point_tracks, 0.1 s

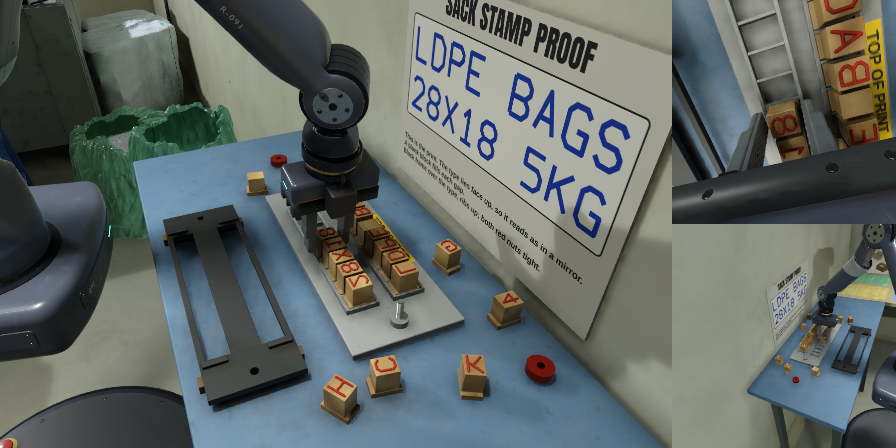R -12 18 692, -5 71 70, 92 -23 31, 36. Camera 460, -1 -81 -59
0: (330.0, 165.4, 0.608)
1: (305.9, 241.6, 0.683)
2: (345.1, 231.6, 0.701)

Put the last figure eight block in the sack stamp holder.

0: (331.1, 165.2, 0.608)
1: (305.3, 241.7, 0.683)
2: (347.1, 231.1, 0.701)
